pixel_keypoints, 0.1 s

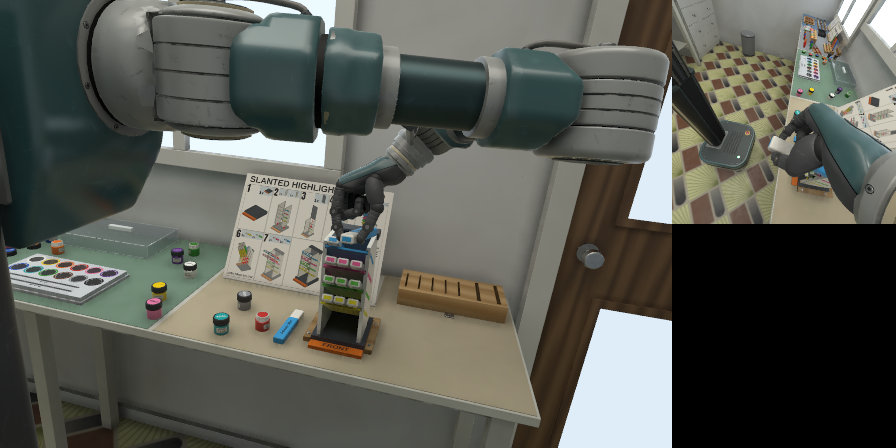R 24 16 716, -19 98 -6, -92 -15 37, 11, tips 17 28 124, 17 62 126, 7 45 63, -10 43 56, -22 42 51. Base. Camera 542, 8 -95 -32

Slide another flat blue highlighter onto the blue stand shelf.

R513414503506521507495519497t501520494i502479492m500500500r500500500l500500500 B500500500
